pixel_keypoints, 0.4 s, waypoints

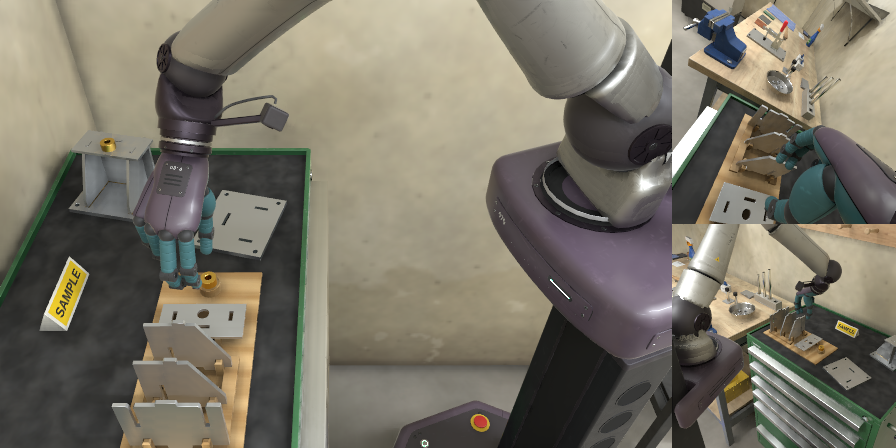R -171 47 756, 0 72 69, -21 68 -71, 41, tips 15 18 124, 24 74 126, 6 74 125, -10 40 66, -21 39 59. Base. Camera 720, 0 -72 -69

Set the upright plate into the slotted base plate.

R321537401347622408337673416t500507499i500496499m500496499r500500500l500500500 B500500500
